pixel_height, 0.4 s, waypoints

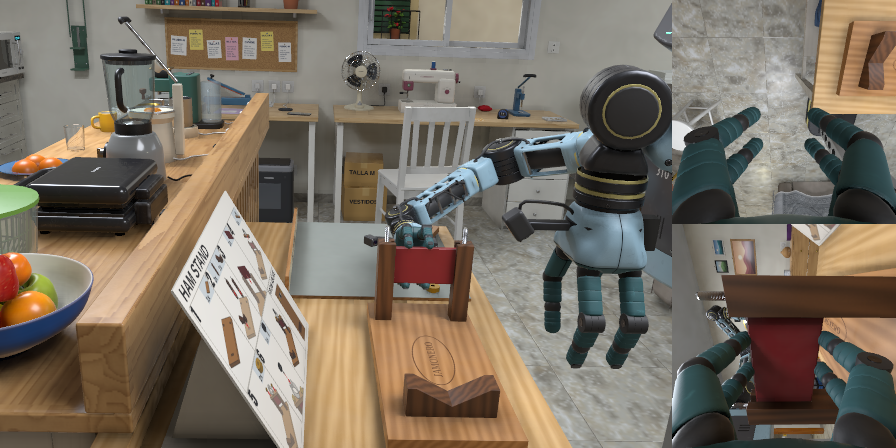R 162 437 1086, 1 1 -100, -2 100 1, 63, tips 19 -39 131, 19 41 131, -19 40 131, -19 -39 131. L 248 292 549, 0 100 0, -2 0 100, 46, tips 19 31 131, 19 -31 131, -19 -31 131, -19 31 131. Base. Camera 573, 1 32 95, 100 -3 0

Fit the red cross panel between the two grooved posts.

R416264133500500500505t500496500i500504500m500504500r500496500 L582335281500500500499t500500500i500500500m500500500 B500500500
